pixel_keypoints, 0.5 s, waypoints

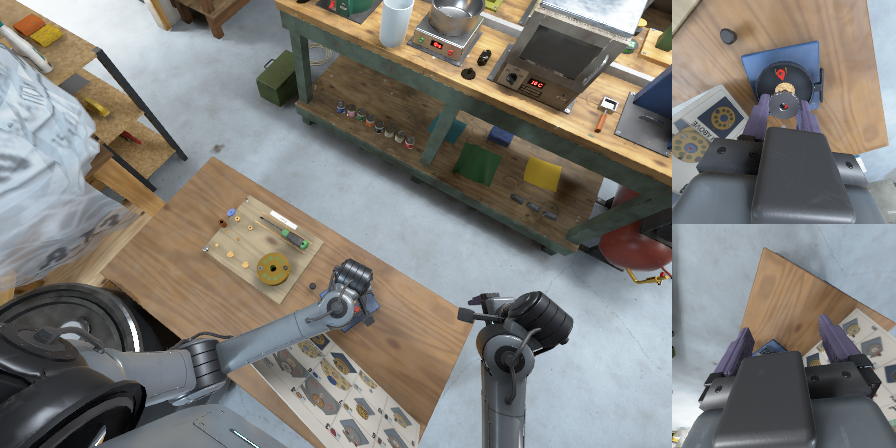R 330 233 675, 0 38 93, 5 92 -38, 94. L 38 196 842, 0 37 93, 97 -21 9, 41. Base. Camera 965, 0 -38 -93

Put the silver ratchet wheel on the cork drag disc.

R671645500 L517596511523604509506610510 B500500500
